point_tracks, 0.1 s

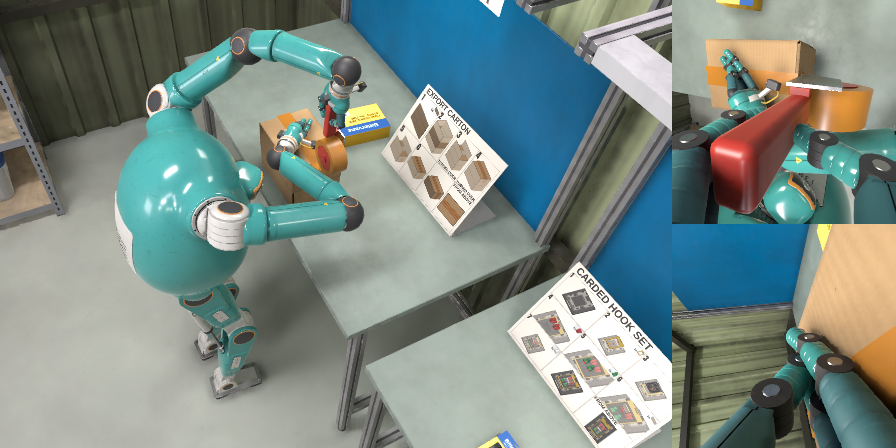R -98 -335 1994, 30 -60 74, -12 74 66, 0, tips 0 21 144, 12 10 155, -12 16 157. L -15 -293 1707, -17 32 93, 43 88 -22, 15, tips 0 14 142, 12 -18 147, -12 -18 148. Base. Camera 1571, 6 -62 -78
0: (291.4, 137.5, 1.906)
1: (305.0, 116.2, 1.988)
2: (304.4, 121.5, 2.001)
3: (0.000, 0.021, 0.144)
4: (0.012, 0.010, 0.155)
5: (-0.012, 0.016, 0.157)
10: (337.2, 94.3, 1.595)
11: (332.3, 121.9, 1.703)
12: (326.8, 111.2, 1.711)
13: (0.000, 0.014, 0.142)
14: (0.012, -0.018, 0.147)
15: (-0.012, -0.018, 0.148)
base: (0.000, 0.000, 0.000)

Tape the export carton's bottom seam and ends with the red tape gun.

0: (291.7, 139.0, 1.911)
1: (305.2, 117.9, 1.994)
2: (304.6, 123.2, 2.007)
3: (0.000, 0.040, 0.131)
4: (0.012, -0.007, 0.150)
5: (-0.012, 0.012, 0.156)
10: (333.0, 84.1, 1.597)
11: (327.8, 111.2, 1.706)
12: (324.6, 105.3, 1.711)
13: (0.000, -0.014, 0.127)
14: (0.012, 0.009, 0.133)
15: (-0.012, 0.012, 0.134)
